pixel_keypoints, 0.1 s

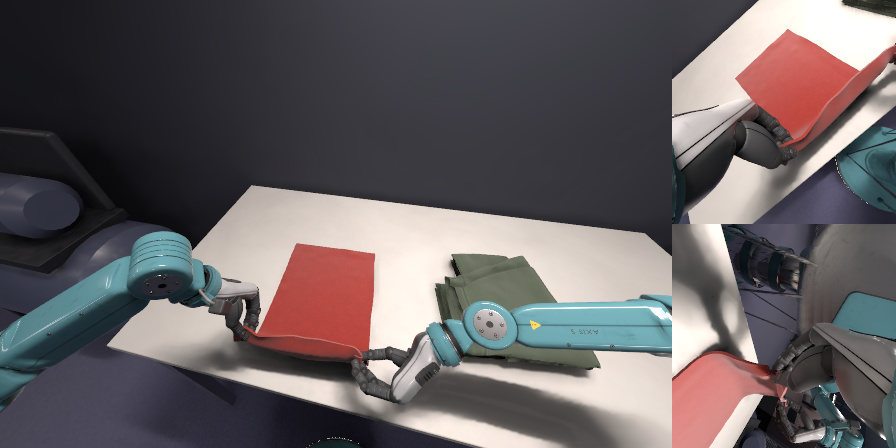R 51 260 422, -76 9 65, -41 70 -58, 0, tips 11 40 124, 21 52 125, 4 56 126. L -177 213 443, 4 96 28, -28 28 -92, 0, tips 16 -40 124, 21 -54 125, 4 -55 125. Base. Head 0 42. Camera 1386, 0 -74 -67

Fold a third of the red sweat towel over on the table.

R590722527528684523525701523t506519492i499490496m501492496 L404569527410653525416643524t501483493i499512495m500505497 B500500500
